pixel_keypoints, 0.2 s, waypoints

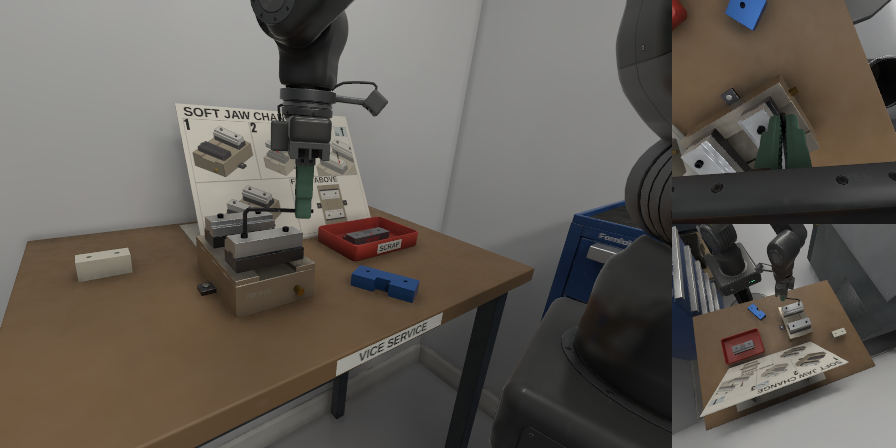R -46 -22 458, -7 95 31, 18 31 -93, 4. Camera 265, 7 -95 -31

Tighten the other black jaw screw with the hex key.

R470324496465459492467463501
